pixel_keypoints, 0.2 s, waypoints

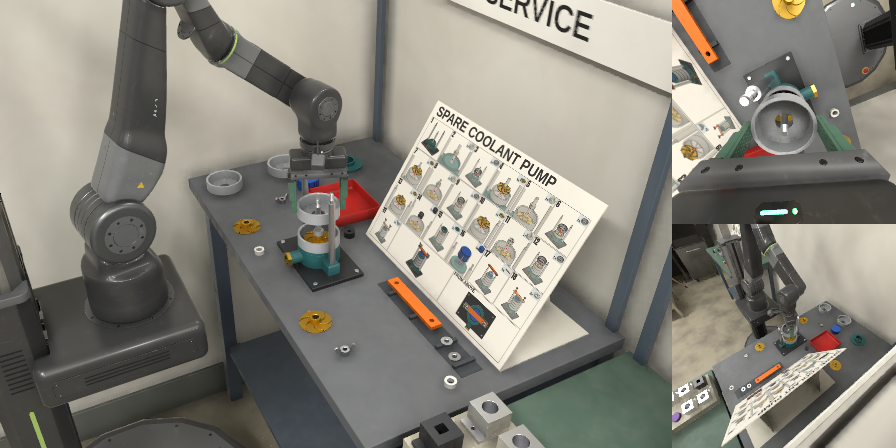R -36 -40 1381, 0 84 55, -99 6 -10, 89. Base. Camera 873, 0 -83 -55

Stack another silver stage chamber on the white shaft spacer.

R481405508506479507458484508 B500500500
